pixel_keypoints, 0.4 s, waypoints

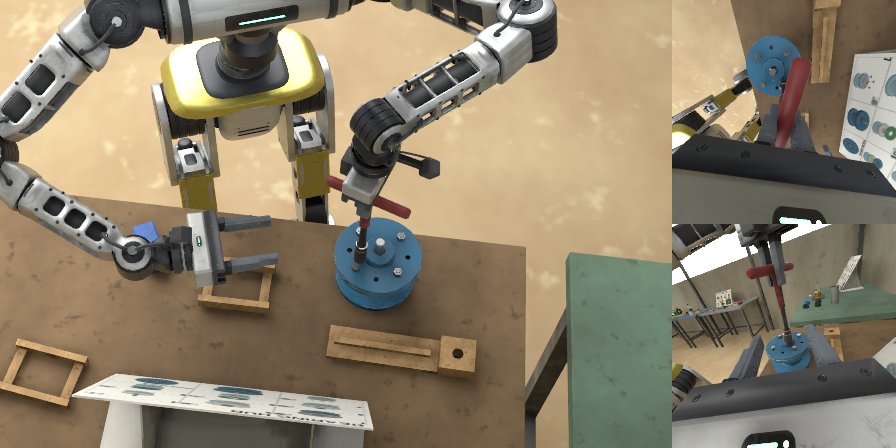R -109 26 1700, 98 -13 15, 19 84 -51, 60. L 49 -31 1670, -4 50 86, -43 77 -47, 17. Base. Camera 2466, 6 -53 -84

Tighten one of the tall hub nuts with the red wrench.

R355538500 L536407502527478505532463500 B500500500
